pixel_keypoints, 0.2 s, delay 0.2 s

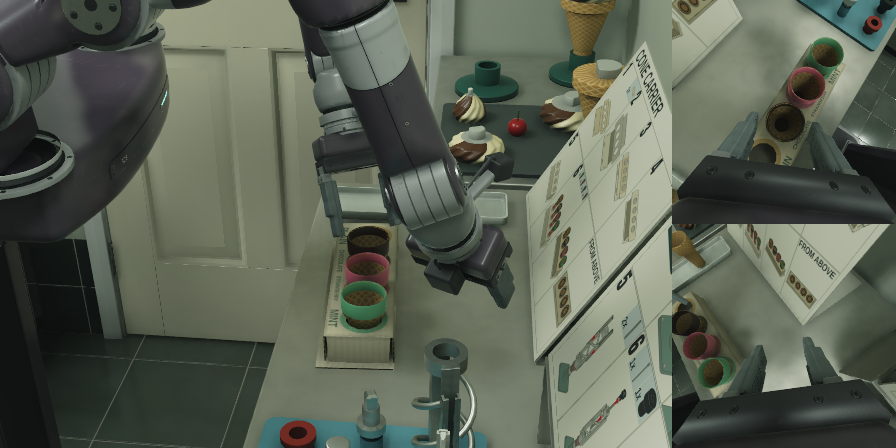R 161 68 1121, 34 45 82, 82 27 -49, 52. L 41 -2 1340, 20 98 -2, -95 19 -25, 70. Base. Camera 777, -3 -86 -51

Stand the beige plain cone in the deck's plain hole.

R614517500612573500669602500 L515309530514444527569418538
